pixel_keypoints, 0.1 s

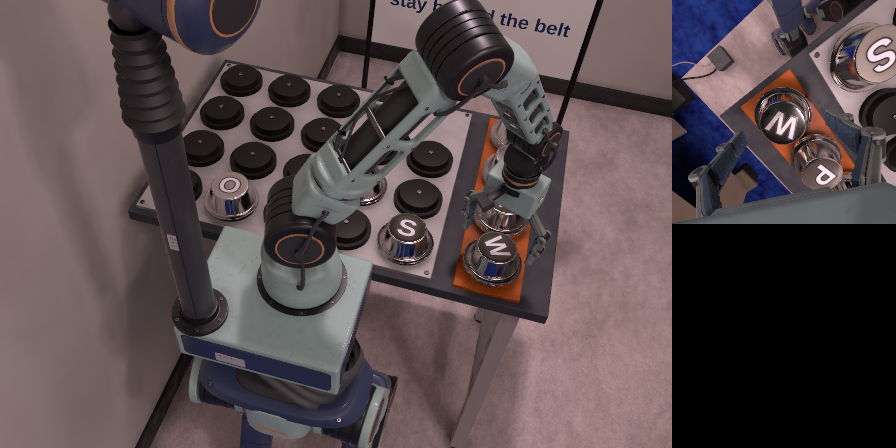R 313 33 1341, -3 64 77, -79 -48 37, 126. Base. Camera 1127, 3 -64 -77

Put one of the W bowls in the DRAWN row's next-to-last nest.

R673467505693556505627501505 B500500500
